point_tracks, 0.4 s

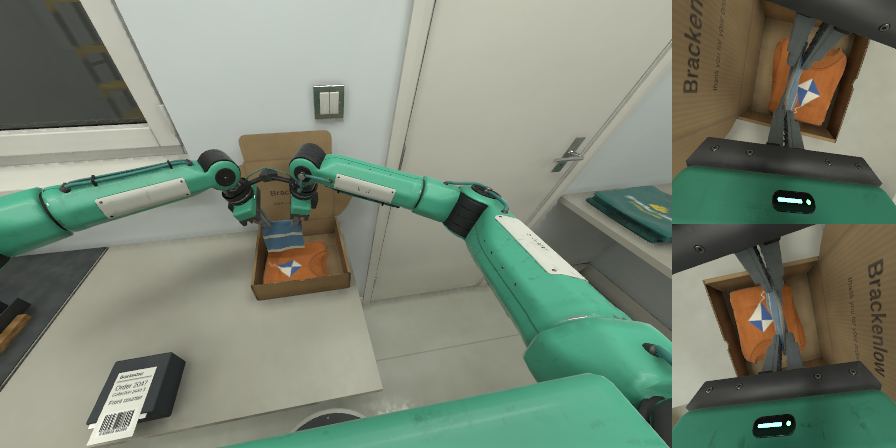R -121 -10 659, -28 60 75, -10 -80 60, 8. L -203 -3 653, 24 55 80, 20 78 -60, 3. Base. Camera 648, 0 -73 -69
0: (300.8, 190.8, 0.569)
1: (293.8, 223.3, 0.651)
2: (293.9, 215.9, 0.667)
10: (241.5, 195.3, 0.557)
11: (265.2, 225.2, 0.646)
12: (265.1, 219.1, 0.660)
base: (0.000, 0.000, 0.000)

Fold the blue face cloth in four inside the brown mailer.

0: (301.1, 190.0, 0.598)
1: (294.2, 220.8, 0.681)
2: (294.3, 213.7, 0.697)
10: (245.1, 195.1, 0.585)
11: (267.2, 222.6, 0.677)
12: (267.0, 217.3, 0.689)
